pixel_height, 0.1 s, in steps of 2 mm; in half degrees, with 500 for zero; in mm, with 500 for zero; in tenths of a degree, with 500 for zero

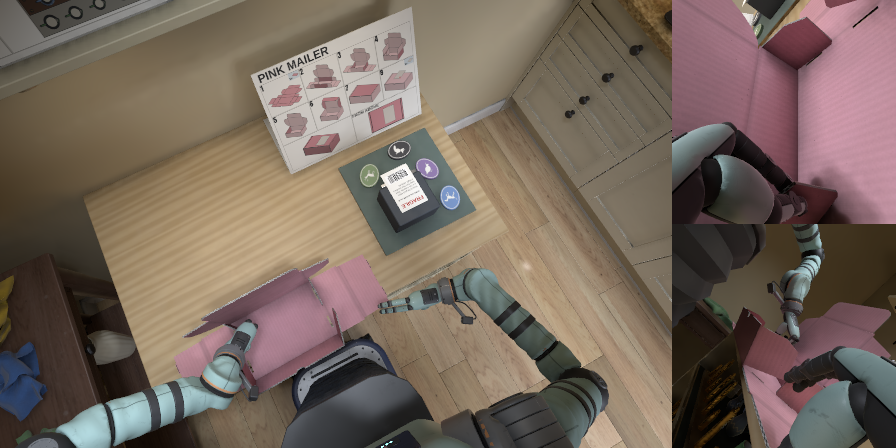R 151 1044 75, -59 80 -11, -79 -60 -15, 81, tips 13 -11 103, 17 89 104, 4 90 105. L -217 1022 13, -20 98 9, -39 1 -92, 0, tips 12 -33 104, 14 -41 105, 5 -38 53. Base. Camera 1940, 0 96 27, 100 0 0

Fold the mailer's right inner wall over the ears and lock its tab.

R402303437498504509500t499499500i500500500m499501500 L247332455499500500500t507463476i509535472m500500500 B500500500
